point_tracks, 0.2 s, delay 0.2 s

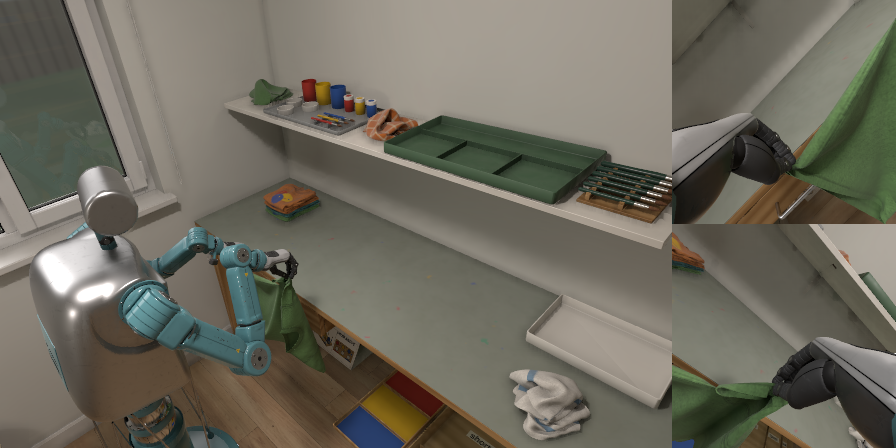R -153 163 1440, 29 72 63, 74 -59 32, 0, tips 16 45 122, 22 55 125, 5 54 124. L -339 161 1692, 19 78 59, -77 49 -40, 0, tips 13 -49 121, 21 -51 124, 3 -55 123. Base. Camera 1875, -9 -85 -52
0: (271.9, 248.8, 1.364)
1: (283.9, 276.7, 1.437)
2: (288.9, 272.8, 1.443)
3: (0.016, 0.045, 0.122)
4: (0.022, 0.055, 0.125)
5: (0.005, 0.054, 0.124)
10: (232.8, 241.9, 1.622)
11: (241.1, 268.0, 1.688)
12: (245.7, 265.2, 1.696)
13: (0.013, -0.049, 0.121)
14: (0.021, -0.051, 0.124)
15: (0.003, -0.055, 0.123)
base: (0.000, 0.000, 0.000)

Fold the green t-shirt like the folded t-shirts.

0: (271.9, 248.8, 1.364)
1: (283.9, 276.7, 1.437)
2: (288.8, 272.7, 1.443)
3: (0.021, 0.078, 0.102)
4: (0.019, 0.029, 0.112)
5: (0.005, 0.044, 0.118)
10: (232.7, 241.7, 1.621)
11: (241.0, 267.8, 1.688)
12: (245.6, 265.0, 1.696)
13: (0.020, -0.078, 0.102)
14: (0.019, -0.031, 0.112)
15: (0.005, -0.044, 0.118)
